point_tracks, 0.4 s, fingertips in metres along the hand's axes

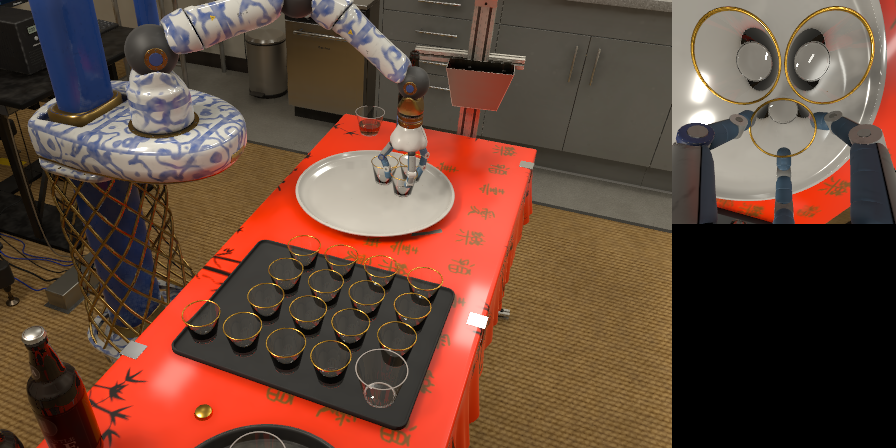R 176 -119 1544, -1 81 58, 92 23 -31, 58, tips 0 -43 146, 35 22 146, -24 13 145. Base. Camera 865, 1 -81 -58
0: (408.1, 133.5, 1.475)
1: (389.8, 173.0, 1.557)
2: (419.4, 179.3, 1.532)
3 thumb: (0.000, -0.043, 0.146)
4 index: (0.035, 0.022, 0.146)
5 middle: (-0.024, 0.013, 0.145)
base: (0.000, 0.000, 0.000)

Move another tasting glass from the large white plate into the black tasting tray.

0: (405.8, 123.3, 1.449)
1: (390.1, 164.6, 1.529)
2: (414.5, 169.7, 1.509)
3 thumb: (0.000, -0.034, 0.145)
4 index: (0.025, 0.014, 0.144)
5 middle: (-0.016, 0.009, 0.142)
